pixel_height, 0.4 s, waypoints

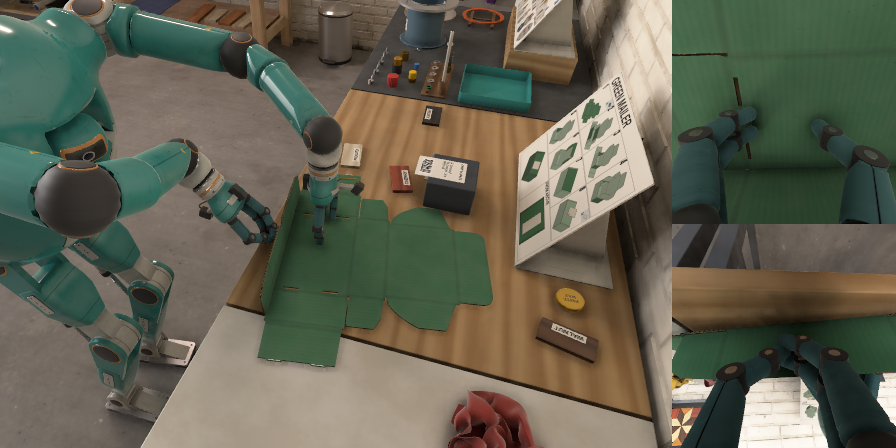R -129 689 671, 65 75 -13, 20 0 98, 0, tips 0 -1 142, 12 1 144, -12 -1 144. L -16 722 742, 0 100 0, -20 0 -98, 60, tips 0 40 146, 12 -38 147, -12 -37 147. Base. Camera 742, 1 70 72, 100 -1 0

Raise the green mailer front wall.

R272237054500500499501t500521485i500483490m500484490 L322225016500500501501t500499499i500500499m500497500 B500500500
